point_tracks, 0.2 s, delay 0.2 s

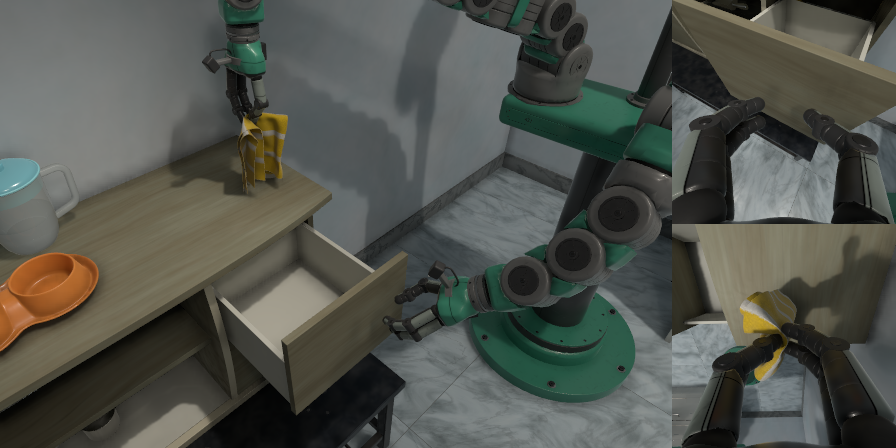R -171 -215 956, -3 80 60, -71 -44 55, 0, tips 0 -9 145, 12 5 147, -12 5 146. L 111 156 861, -76 29 58, 32 -61 73, 42, tips 0 30 146, 12 -29 147, -12 -29 146. Camera 1407, -2 -77 -64
0: (243.6, 53.2, 0.884)
1: (251.6, 116.1, 0.951)
2: (245.4, 112.8, 0.962)
3: (0.000, -0.009, 0.145)
4: (0.012, 0.005, 0.147)
5: (-0.012, 0.005, 0.146)
10: (459.2, 297.2, 0.791)
11: (401.5, 297.9, 0.883)
12: (393.5, 323.7, 0.838)
13: (0.000, 0.030, 0.146)
14: (0.012, -0.029, 0.147)
15: (-0.012, -0.029, 0.146)

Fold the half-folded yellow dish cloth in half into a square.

0: (243.7, 53.2, 0.884)
1: (251.7, 116.1, 0.951)
2: (245.5, 112.9, 0.962)
3: (0.000, 0.003, 0.140)
4: (0.012, -0.005, 0.142)
5: (-0.012, -0.005, 0.143)
10: (459.3, 297.3, 0.791)
11: (401.6, 298.0, 0.883)
12: (393.6, 323.8, 0.838)
13: (0.000, 0.031, 0.146)
